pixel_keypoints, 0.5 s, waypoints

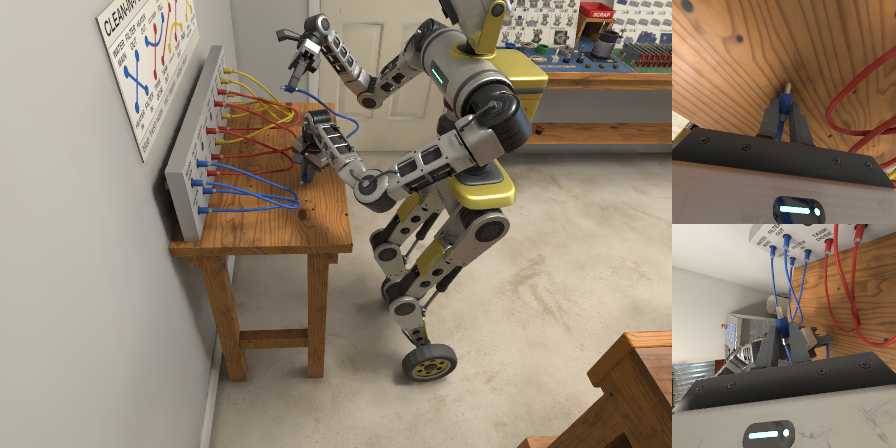R -122 -383 1182, -33 91 -25, -42 9 90, 15. L -89 -145 1290, -20 61 77, -74 -61 30, 15. Base. Camera 1590, 4 -73 -69

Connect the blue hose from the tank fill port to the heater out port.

R461245500445299522443301511 L475363463467408463471414466
